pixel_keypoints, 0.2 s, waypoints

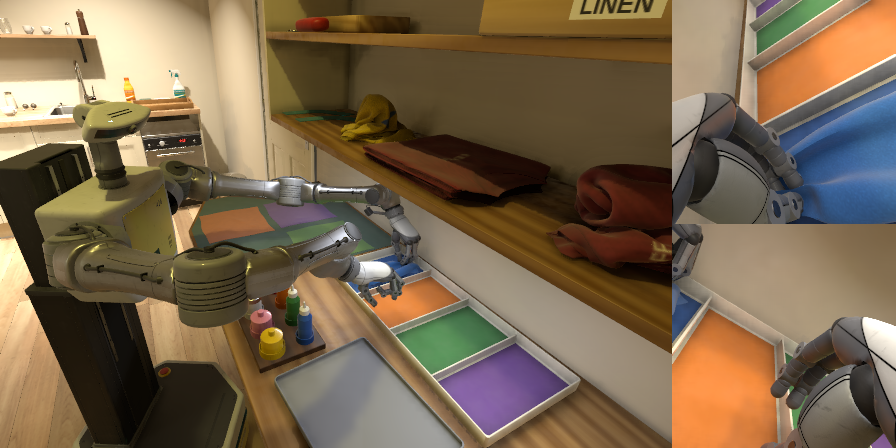R 125 193 973, 28 81 52, 92 -38 10, 38, tips 14 23 134, 25 78 135, 7 78 136, -11 43 72. L 223 119 1239, -2 89 46, -65 -36 67, 0, tips 18 -43 133, 25 -60 134, 7 -59 134, -12 -46 60. Base. Camera 699, 2 -89 -46

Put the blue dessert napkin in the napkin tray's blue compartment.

R536556500537613500555602499t500500500i501500500m500500499r500500500 L568504500563550498566552503t501489496i499505498m500505497r500500500 B500500500
